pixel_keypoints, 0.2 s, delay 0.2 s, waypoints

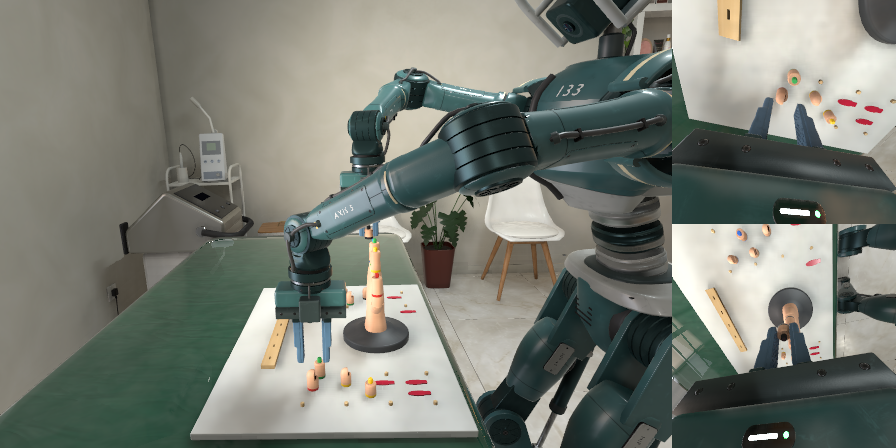R 68 12 879, 3 97 23, 100 -3 -4, 17. L -37 215 705, 2 97 23, 100 -2 -1, 31. Base. Camera 452, -4 -97 -24

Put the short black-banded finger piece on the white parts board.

R510438574506517572518517572 L490503496509607497476608497 B499500500
